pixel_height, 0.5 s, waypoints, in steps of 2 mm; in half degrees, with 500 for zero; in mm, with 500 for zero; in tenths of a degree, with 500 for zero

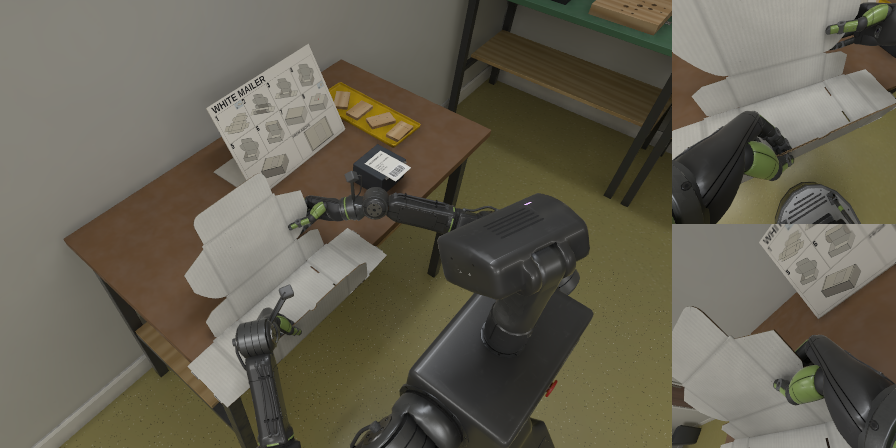R -119 1004 864, -79 22 -57, -53 22 82, 0, tips 15 38 124, 21 50 125, 4 48 122, -12 47 120, -28 49 109. L -100 1070 598, 59 79 17, 63 -31 -71, 0, tips 15 -39 124, 20 -50 125, 6 -51 125, -13 -51 121, -28 -48 108. Base. Camera 1984, 0 76 65, 100 0 0

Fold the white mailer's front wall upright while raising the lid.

R290223490500500500500t502540477i497472484m501493496r501495498l500500500 L292327457495499494500t506460476i499520490m499510495r501505498l500502499 B500500500
